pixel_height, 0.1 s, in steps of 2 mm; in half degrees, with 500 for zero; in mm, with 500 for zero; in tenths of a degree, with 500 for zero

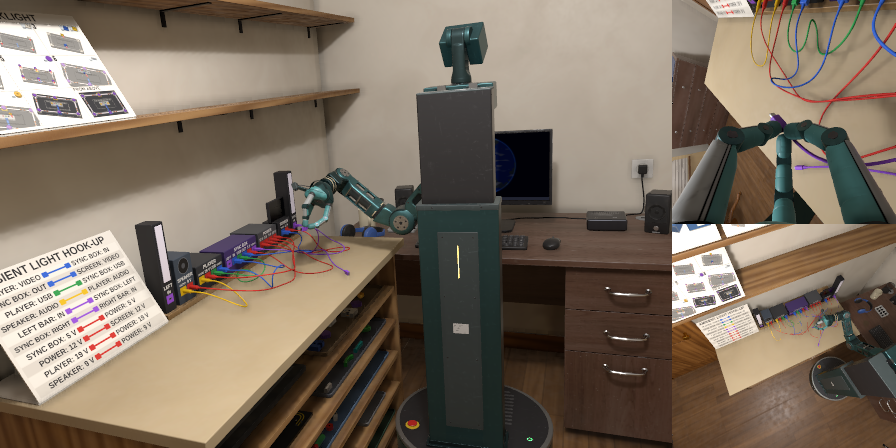R -132 445 1765, -39 69 -61, 37 72 59, 3, tips 0 -13 152, 8 5 149, -7 4 148. Base. Camera 1426, -2 25 97, 100 9 0

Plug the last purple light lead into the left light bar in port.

R307225490500498500498t500500500i488493492m515491488 B500500492
